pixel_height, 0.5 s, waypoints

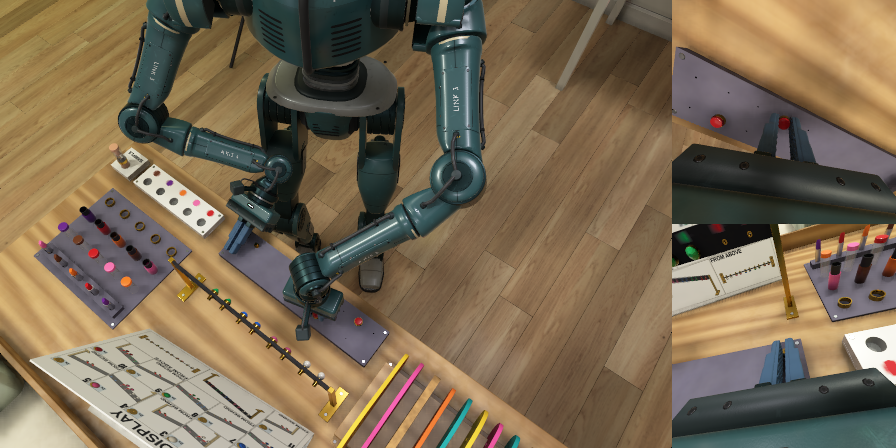R -264 1016 504, -53 49 -69, -79 0 61, 6. L -69 1019 347, 0 100 0, -92 0 39, 16. Base. Camera 1037, -2 88 48, 100 3 0

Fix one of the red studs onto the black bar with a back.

R219240093535488478501 L293294072472492532484 B500500500
